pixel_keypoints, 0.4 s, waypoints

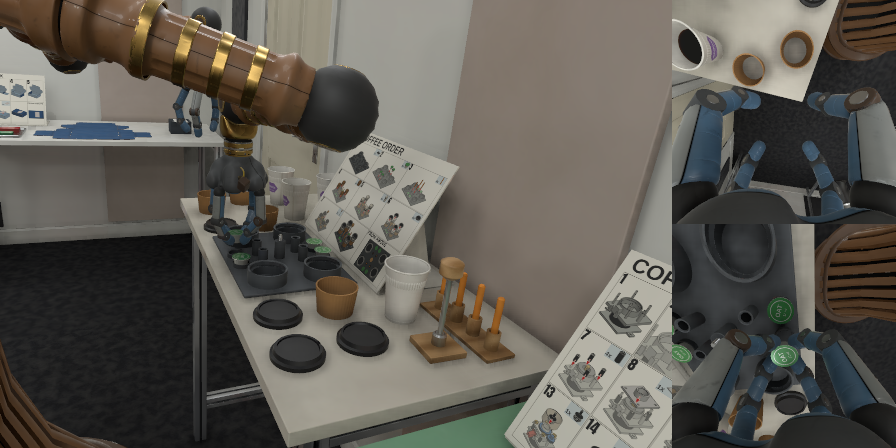R -218 24 1080, -8 94 32, -88 -22 43, 23, tips 0 -20 178, 21 0 178, 0 23 178, -21 0 178. L -375 -276 1418, -9 94 32, -11 31 -94, 96, tips 0 58 179, 58 0 179, 0 -57 179, -57 0 179. Base. Camera 453, 9 -94 -33

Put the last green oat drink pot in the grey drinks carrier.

R401444499406525502396520496t500508495i487501493m500487493r513500493 L370292501362361498377352504t500500499i500500500m500500500r500500500
